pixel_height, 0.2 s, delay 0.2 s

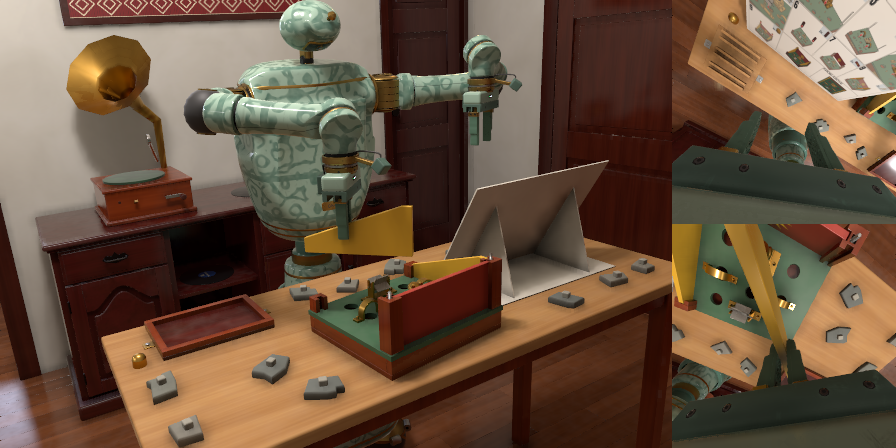R -4 330 1051, -1 100 0, -28 0 -96, 9. L 360 233 1471, 0 100 0, -62 0 -78, 62. Base. Camera 555, -2 29 96, 100 6 0

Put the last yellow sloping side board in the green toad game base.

R339235227500556499491 L480137323 B500500500
